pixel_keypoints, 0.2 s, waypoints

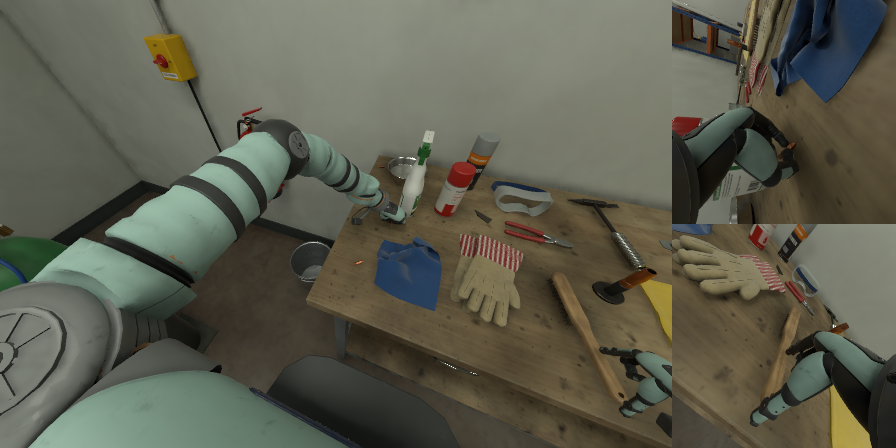R 506 279 406, 2 66 75, 37 -70 61, 60, tips 13 -11 103, 13 88 104, 5 36 62. L 184 -7 728, 15 30 94, -95 -22 22, 0, tips 15 -29 90, 16 -46 92, 5 -36 57. Base. Head 22 46. Camera 707, -2 -66 -75

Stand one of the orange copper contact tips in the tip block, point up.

R851709499784764504769695496t500500500i500501500m501500500 L560471490551490493560493490t500497499i500502499m500499500 B500500500
